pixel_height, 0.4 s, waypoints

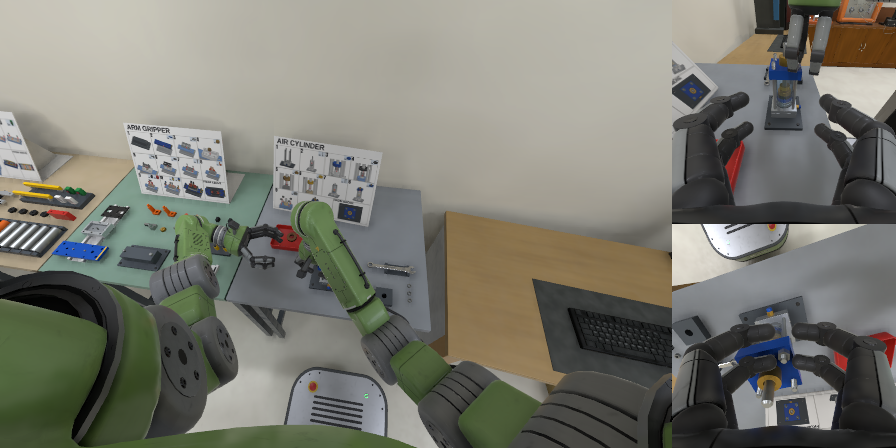R -52 682 324, 0 100 0, -92 0 39, 14, tips 18 -15 130, 18 15 131, -18 16 131, -18 -16 131. L -192 671 387, 96 26 -14, -14 0 -99, 72, tips 18 44 147, 18 -44 147, -18 -43 147, -18 44 146. Base. Camera 830, 0 81 59, 100 0 0

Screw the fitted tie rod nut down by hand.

R318268148500501500490t500505500i500495500m500495500r500505500 L274248160500500500499t500500500i500500500m500500500r500500501 B500500500
